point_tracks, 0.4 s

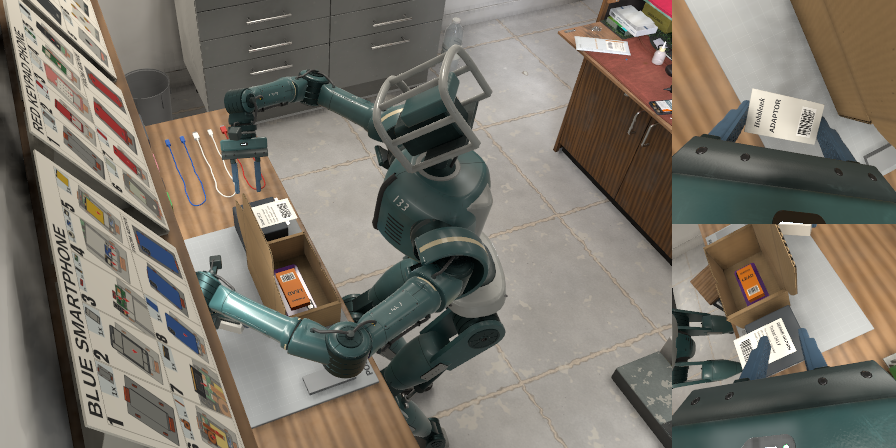R -216 -88 1707, 7 99 13, -99 9 -13, 40. L -243 206 1544, 8 37 93, 96 21 -17, 87. Base. Camera 1359, 3 -68 -73
0: (242.4, 137.6, 1.692)
1: (259.2, 185.9, 1.711)
2: (234.6, 188.0, 1.703)
10: (212.2, 301.7, 1.433)
11: (248.0, 322.0, 1.535)
12: (202.7, 310.5, 1.553)
base: (0.000, 0.000, 0.000)

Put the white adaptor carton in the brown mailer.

0: (242.4, 137.6, 1.692)
1: (259.2, 185.8, 1.711)
2: (234.5, 187.9, 1.704)
10: (213.9, 302.5, 1.430)
11: (247.2, 322.3, 1.533)
12: (205.9, 312.3, 1.549)
